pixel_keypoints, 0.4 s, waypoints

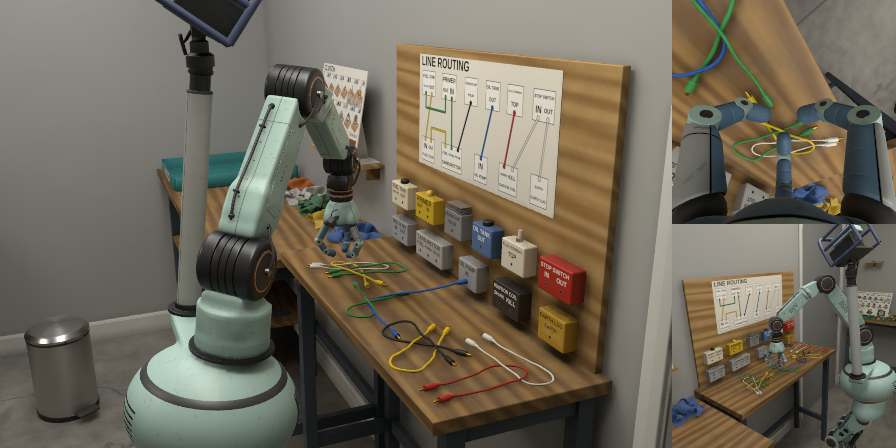R 16 80 1837, 2 96 30, -69 -20 69, 32, tips 0 -24 133, 21 12 133, -21 12 133. Base. Camera 714, -2 -96 -29

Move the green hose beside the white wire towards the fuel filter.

R508475505521542511498540498t500500500i500500500m499500500
